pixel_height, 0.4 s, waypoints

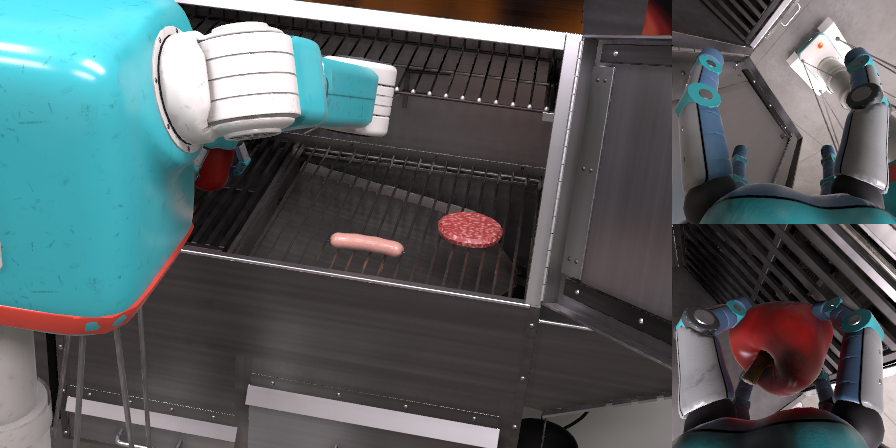R -157 736 1637, -21 83 51, -43 39 -81, 77, tips 0 -48 123, 41 0 123, 0 43 123, -41 0 123. L -341 535 1468, 0 100 0, 98 0 -21, 126, tips 0 73 123, 73 0 123, 0 -73 123, -73 0 123. Camera 1079, 3 46 89, 100 -6 0

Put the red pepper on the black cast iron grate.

R167166317500490500485t500515498i475502493m502474494r525502493 L064064544
